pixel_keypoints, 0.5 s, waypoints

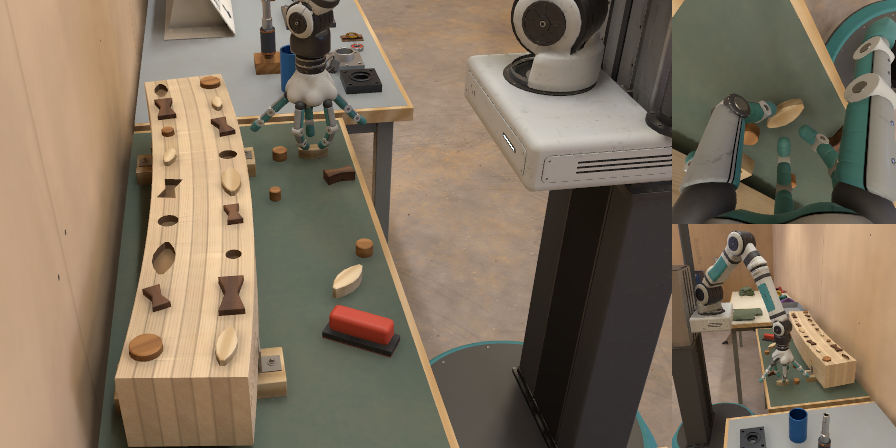R -48 -176 1664, 0 83 56, 15 55 -82, 40, tips 0 -28 146, 109 -35 133, 16 23 146, -16 22 146, -113 -37 129. Base. Camera 826, 0 -83 -56

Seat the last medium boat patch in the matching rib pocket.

R475298505474370503477388506t500505500i504498496m498497500r502497500l500500500 B500500500
